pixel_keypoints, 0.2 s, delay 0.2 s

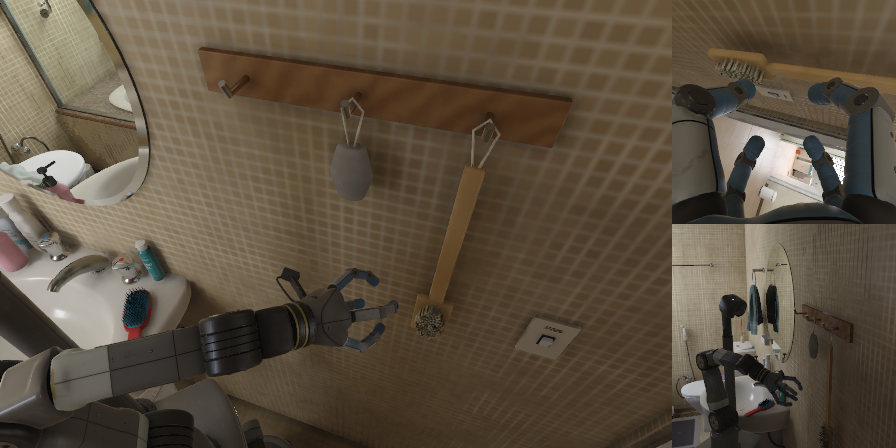R 59 123 599, 80 -7 60, 59 -11 -80, 58, tips 0 -38 123, 34 0 122, 0 34 122, -34 0 122. Camera 1781, -2 -69 -72

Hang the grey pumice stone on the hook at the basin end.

R468636531536588476558604433t500497500i507500501m500507501r493500501
